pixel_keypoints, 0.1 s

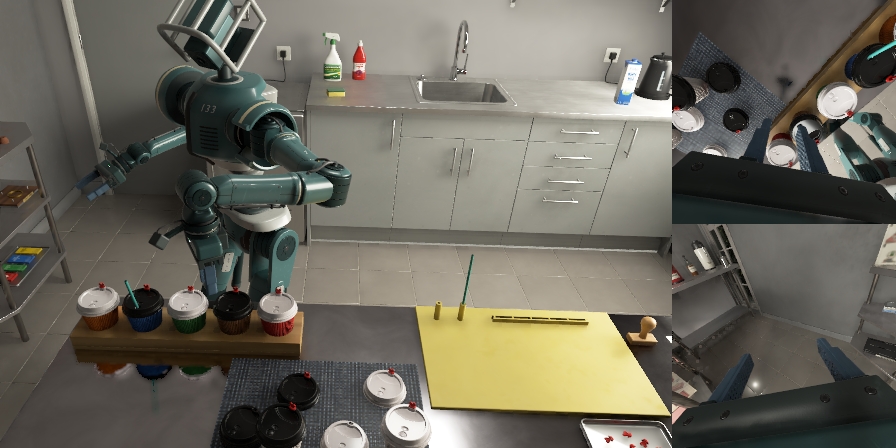R -816 -108 1707, -70 63 -35, -67 -40 62, 89. L -257 117 1057, -2 86 52, -45 -47 76, 35. Base. Camera 898, 3 -85 -52

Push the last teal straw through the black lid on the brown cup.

R281417500 L366510500369574500376597500 B504514550
